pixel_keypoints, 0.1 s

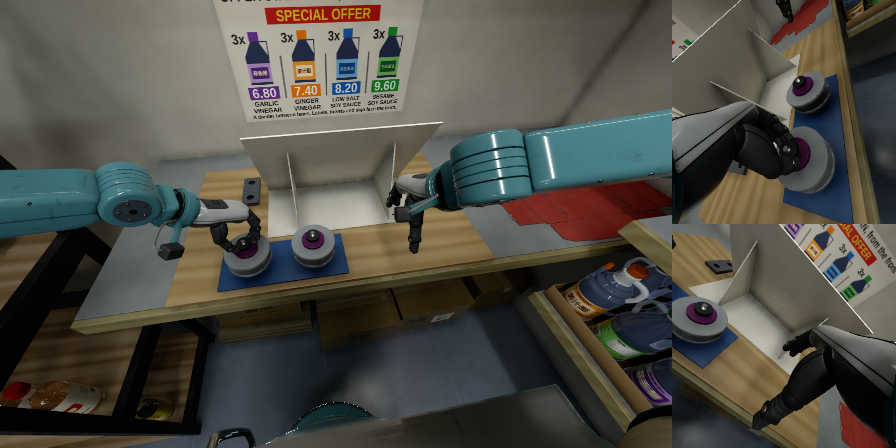R 129 -3 470, 0 66 75, -16 -74 65, 96, tips 15 -12 123, 24 105 125, 6 106 125. L -200 41 522, 0 66 75, -70 54 -47, 24, tips 16 -28 124, 24 -68 125, 7 -67 125. Base. Camera 525, 0 -66 -75

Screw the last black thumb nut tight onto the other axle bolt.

R581420500t500500501i500500500m500500500 L387466500400530513413522490t500485496i499507498m500507498 B500500500
